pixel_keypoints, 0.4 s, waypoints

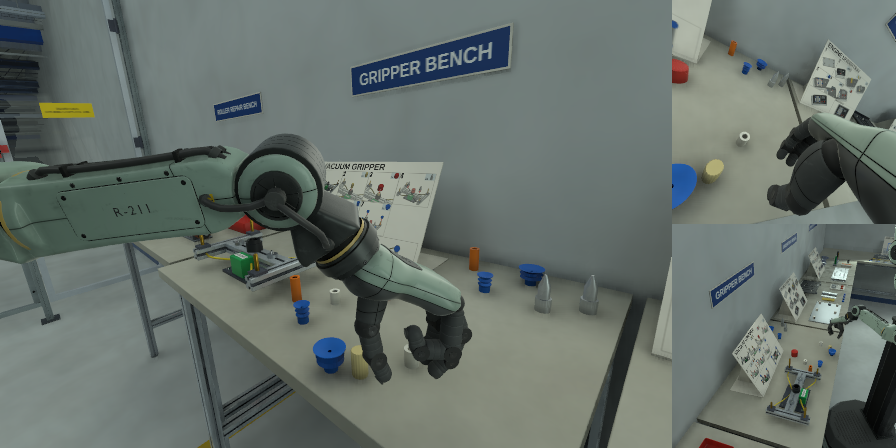R 85 164 389, 7 96 26, 97 -12 21, 41, tips 19 26 149, 30 86 150, 8 86 150, -14 48 80. Base. Camera 1193, -7 -96 -26

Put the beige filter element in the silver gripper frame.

R536545618521688578555656638t500500500i500500500m500500500r500500501 B500500500
